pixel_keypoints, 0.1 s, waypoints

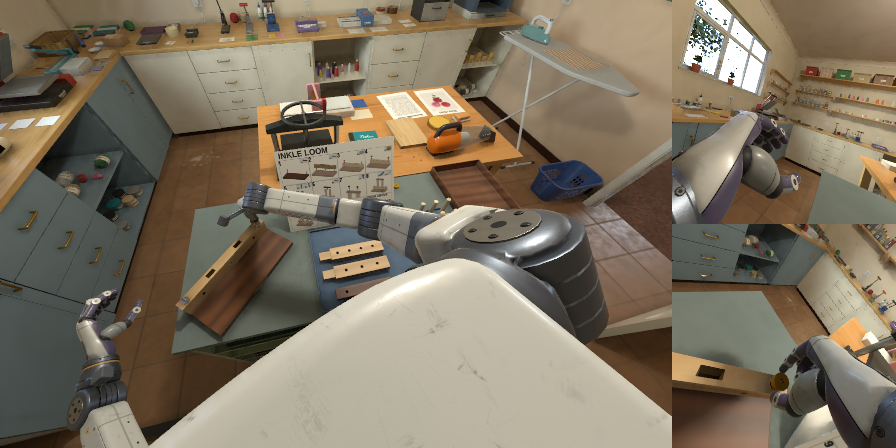R -289 -13 802, -1 56 83, -67 -62 41, 17, tips 14 24 125, 17 69 125, 6 44 69, -10 42 61, -22 41 56. L -553 198 597, 12 -60 79, 79 54 29, 46, tips 15 -16 124, 20 -77 125, 4 -77 125, -13 -78 121, -28 -80 109. Base. Camera 1611, 0 -56 -83

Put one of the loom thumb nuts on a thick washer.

R405460500419497503416489498t484505500i514495500m500500502r500499502l501499502 L244680498304620501274601498t500500500i500499500m500500500r500500500l500500501 B500500500
